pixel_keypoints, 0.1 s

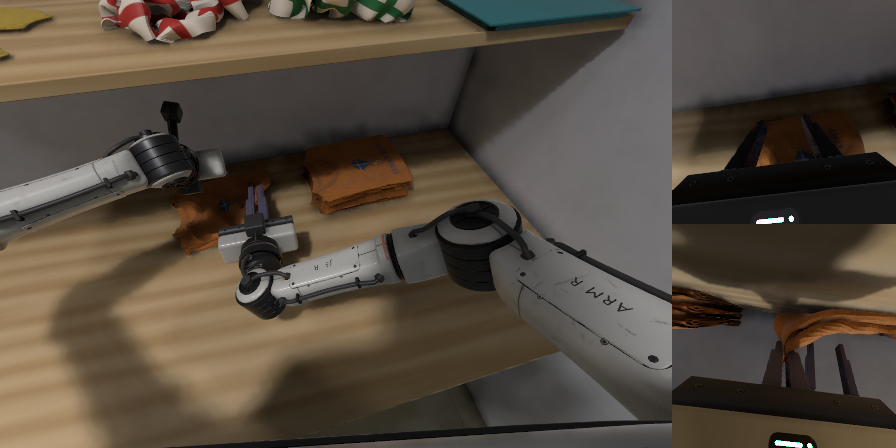R -170 -65 612, -24 -65 72, -97 19 -15, 6. L -297 -113 647, -22 -10 97, 96 -20 19, 65. Base. Head -3 52. Camera 1294, 0 -62 -78

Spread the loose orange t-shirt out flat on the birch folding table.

R423509498423450493414453494 L361407487393411490353419487 B500500500
